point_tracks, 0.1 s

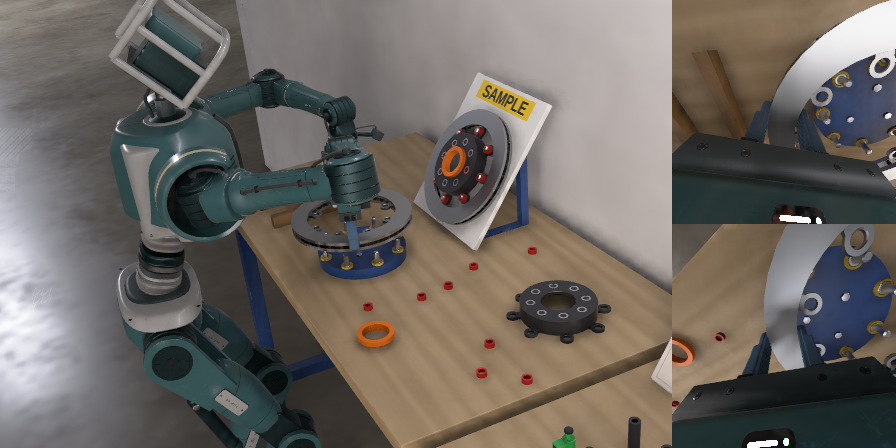R 39 33 1854, 12 88 46, -2 -46 89, 36. L 33 -78 2068, 12 88 46, 3 46 -89, 36. Base. Camera 968, -13 -88 -45
0: (346.3, 188.6, 1.798)
1: (353.3, 244.2, 1.829)
2: (352.2, 232.0, 1.878)
10: (343.0, 145.4, 2.013)
11: (349.1, 195.8, 2.044)
12: (348.2, 186.1, 2.093)
base: (0.000, 0.000, 0.000)

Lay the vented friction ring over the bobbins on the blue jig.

0: (350.6, 192.3, 1.768)
1: (357.2, 247.7, 1.803)
2: (356.7, 237.3, 1.843)
10: (348.8, 147.5, 1.981)
11: (355.1, 197.8, 2.016)
12: (354.7, 189.5, 2.057)
